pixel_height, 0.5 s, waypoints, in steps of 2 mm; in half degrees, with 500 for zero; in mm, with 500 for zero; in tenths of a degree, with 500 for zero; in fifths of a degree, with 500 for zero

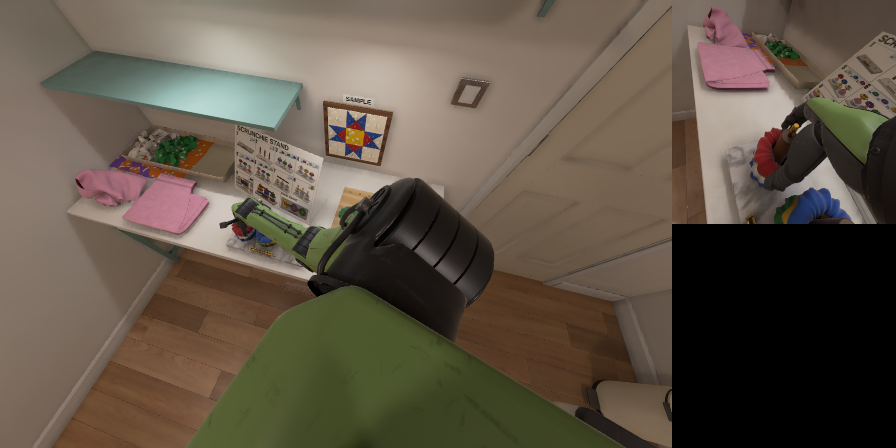R -371 761 436, -23 97 -12, -47 0 88, 80, tips 15 -1 124, 24 94 125, 7 94 125, -10 40 66. Base. Head -58 60. Camera 1611, 0 87 50, 100 0 0

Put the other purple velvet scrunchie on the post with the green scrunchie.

R240223425500500500482t500510501i500495501m499494500r500500494 B500500500
